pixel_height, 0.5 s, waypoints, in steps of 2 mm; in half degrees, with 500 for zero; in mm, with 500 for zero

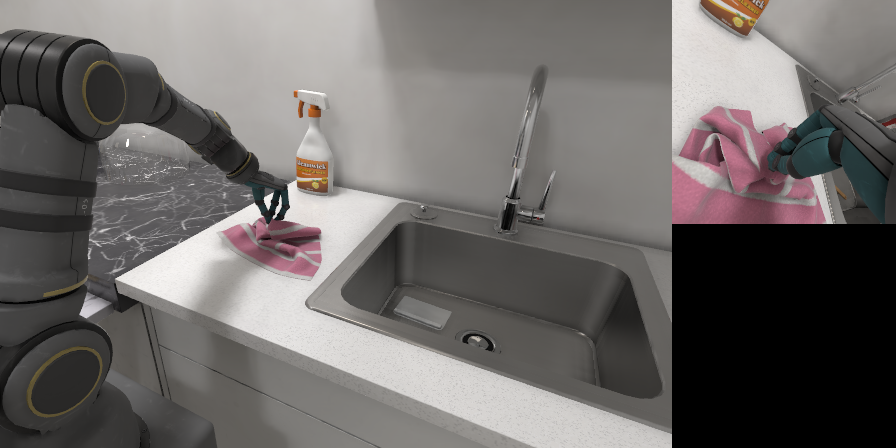R -124 343 737, 2 100 1, 88 -2 47, 0, tips 11 33 105, 17 36 103, 5 44 106. Camera 1313, 1 43 90, 100 -2 0

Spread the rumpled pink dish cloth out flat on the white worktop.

R267231472500500500500t504522491i499490495m500491496
